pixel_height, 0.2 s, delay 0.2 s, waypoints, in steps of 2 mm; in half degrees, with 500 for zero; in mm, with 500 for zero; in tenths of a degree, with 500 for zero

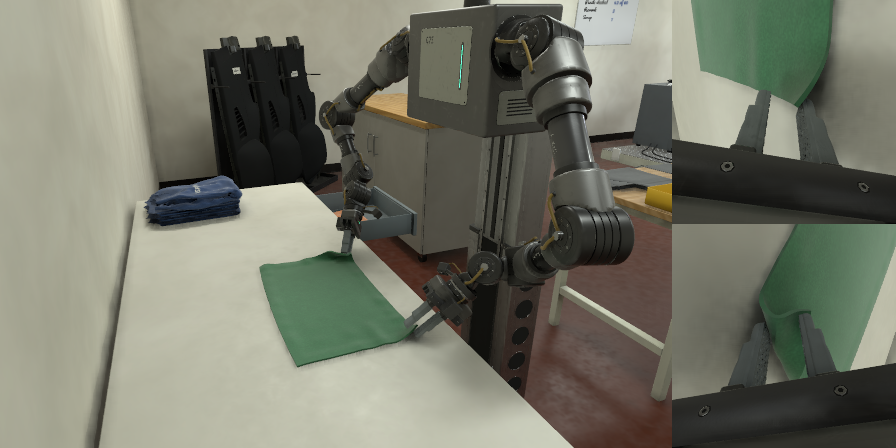R 16 614 1329, -20 67 -72, -18 -75 -64, 28. L 165 613 913, -74 67 -5, 67 74 5, 26. Base. Camera 1446, -1 36 93, 100 2 0

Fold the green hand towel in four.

R346247417500500500500 L422326417500500501500 B500500500
